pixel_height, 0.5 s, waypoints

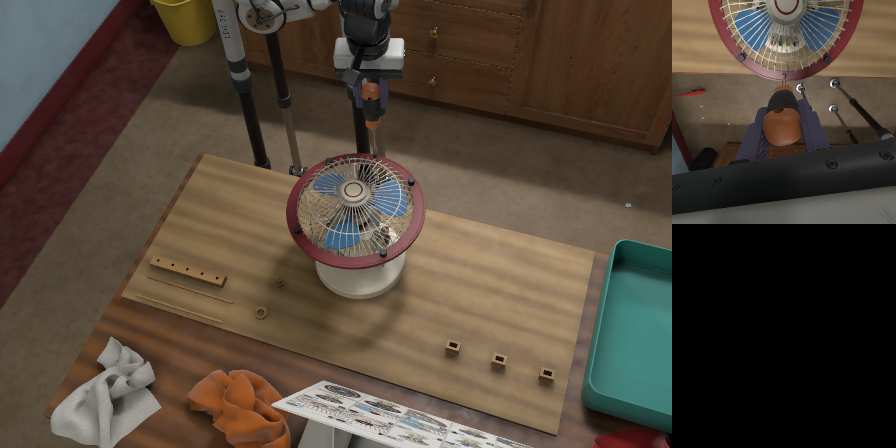R -14 922 882, 0 100 0, -99 0 10, 31. Base. Camera 1297, -7 83 56, 100 8 0

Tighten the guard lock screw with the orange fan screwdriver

R371098372501609499469 B500500500
